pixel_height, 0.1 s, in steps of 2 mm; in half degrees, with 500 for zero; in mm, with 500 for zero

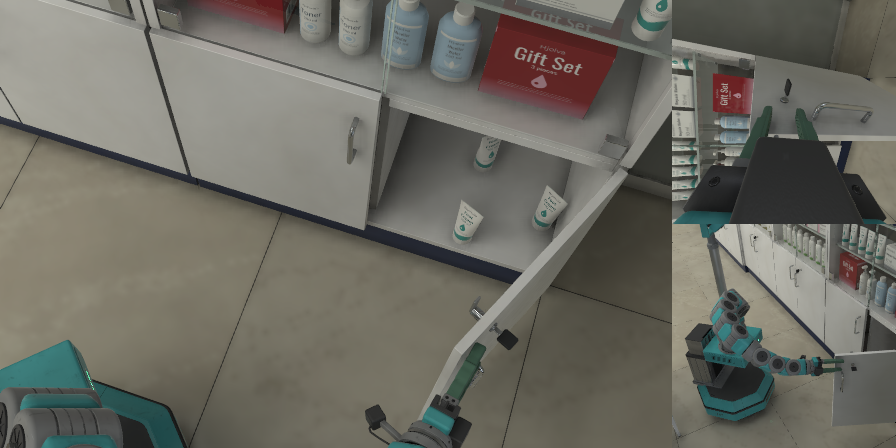R 221 1255 333, 51 21 83, -3 97 -23, 34. Camera 1828, 2 92 40, 100 -2 0

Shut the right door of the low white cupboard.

R459346286502496500500
